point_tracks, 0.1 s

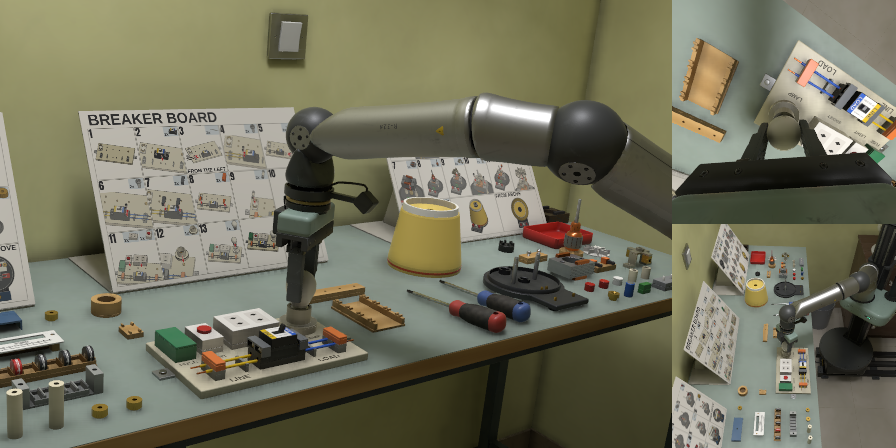R -50 92 1245, -9 96 26, -31 22 -92, 43. Camera 500, 9 -96 -27
0: (306.8, 206.7, 1.213)
1: (307.4, 281.0, 1.274)
2: (292.1, 293.7, 1.216)

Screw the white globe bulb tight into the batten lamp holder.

0: (306.9, 206.7, 1.213)
1: (309.9, 282.0, 1.271)
2: (289.6, 292.6, 1.219)
